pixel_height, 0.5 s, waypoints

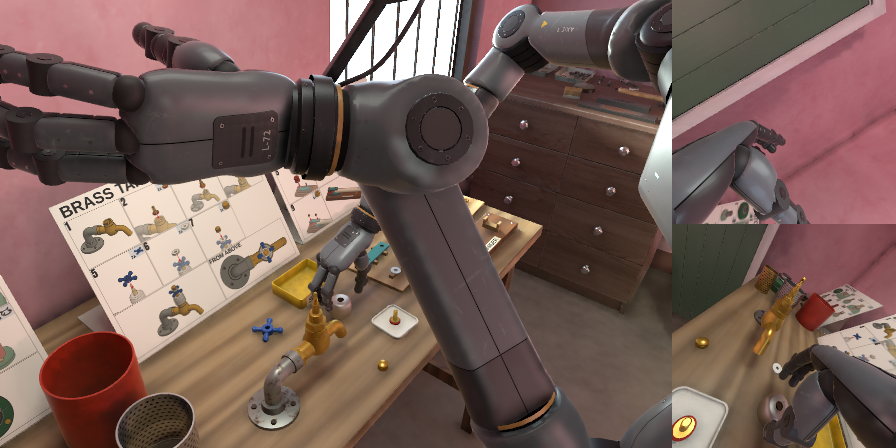R 15 669 776, -3 100 -1, -82 -3 -58, 59, tips 16 9 124, 27 85 125, 6 85 125, -13 40 66. L -158 97 331, -86 -17 49, 49 2 87, 96, tips 17 13 122, 29 -106 123, 6 -107 125, -18 -107 121. Base. Camera 721, 0 55 84, 100 0 0

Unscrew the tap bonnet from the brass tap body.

R336279115498528526493t500503500i500497500m500497500r500500501 L077055625 B500500500
